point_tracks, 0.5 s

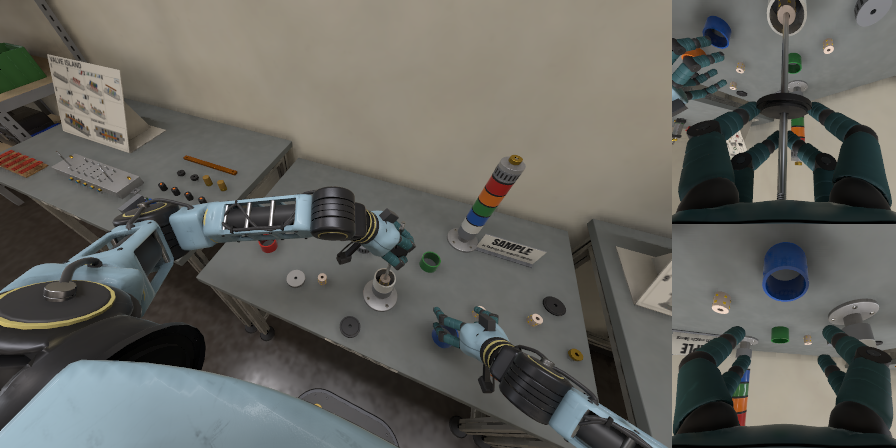R 285 221 588, -1 -7 100, -100 1 -1, 80, tips 18 -48 131, 19 48 131, -19 48 131, -19 -48 131. L 138 39 540, 65 24 73, -40 -70 59, 47, tips 19 32 131, 19 -32 131, -19 -6 130, -19 5 130. Base. Camera 709, 0 -63 -78
0: (489.3, 346.6, 0.469)
1: (478.7, 317.5, 0.589)
2: (436.0, 318.2, 0.588)
3: (0.018, -0.048, 0.131)
4: (0.019, 0.048, 0.131)
5: (-0.019, 0.048, 0.131)
6: (-0.019, -0.048, 0.131)
10: (368.8, 228.7, 0.453)
11: (391.2, 230.0, 0.560)
12: (408.6, 253.5, 0.520)
13: (0.019, 0.032, 0.131)
14: (0.019, -0.032, 0.131)
15: (-0.019, -0.006, 0.130)
16: (-0.019, 0.005, 0.130)
base: (0.000, 0.000, 0.000)

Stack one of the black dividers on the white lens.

0: (489.3, 346.5, 0.469)
1: (478.7, 317.5, 0.589)
2: (436.0, 318.1, 0.588)
5: (-0.019, 0.047, 0.131)
6: (-0.019, -0.047, 0.131)
10: (366.6, 242.6, 0.485)
11: (389.8, 243.6, 0.588)
12: (402.4, 261.5, 0.557)
13: (0.019, 0.018, 0.128)
14: (0.019, -0.010, 0.125)
15: (-0.019, 0.012, 0.121)
16: (-0.019, -0.013, 0.121)
